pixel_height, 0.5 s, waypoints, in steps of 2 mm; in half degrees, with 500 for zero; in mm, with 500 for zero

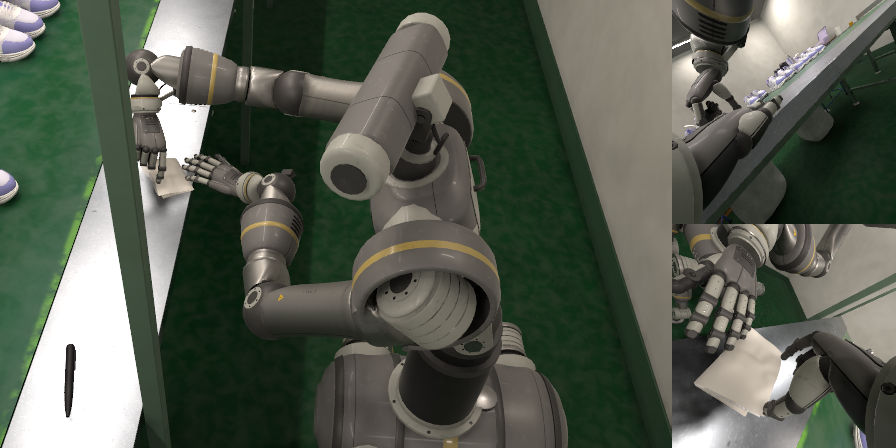R -266 1066 1125, -17 98 -12, 42 -4 -90, 40, tips 9 3 104, 17 74 105, 5 36 58, -8 34 51, -18 33 47. L -132 1139 1152, -32 89 32, 78 43 -44, 25, tips 47 -87 62, 23 -120 81, 3 -129 86, -15 -122 82, -33 -99 75. Camera 1910, 8 73 68, 99 -11 0

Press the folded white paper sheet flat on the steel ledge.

R152159432500500500498t500502500m500500500r500500500l500500501 L222187395495500500501t500500500i500500500m500501501r500501501l500497498
